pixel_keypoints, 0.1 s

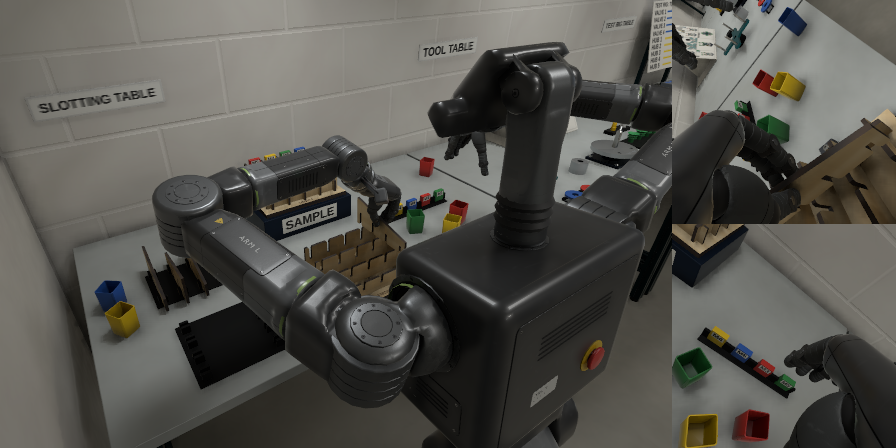R 324 -152 1053, 1 85 53, -54 -44 72, 96, tips 15 -12 123, 21 106 124, 4 106 125, -13 107 122, -28 104 102. L 99 -7 959, -6 72 69, -85 33 -42, 0, tips 15 -40 124, 24 -56 125, 6 -55 125, -10 -42 56, -22 -42 51. Base. Camera 634, -1 -85 -53

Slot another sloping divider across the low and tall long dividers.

R636337500646419500611396500 L550431500540495501545492498t503478490i498511496m499512494r500500500l500500500 B500500500
